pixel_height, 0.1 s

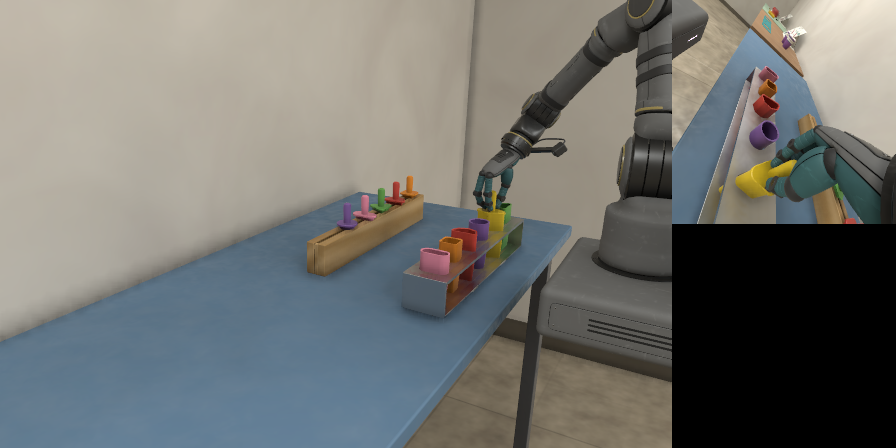R 324 331 1175, -4 100 3, -91 -2 -42, 11, tips 13 26 105, 20 49 106, 5 51 105. Base. Camera 452, 0 30 95, 100 -1 0

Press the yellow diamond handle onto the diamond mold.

R491202123500500500503t500498500i500502500m500502500 B500500500
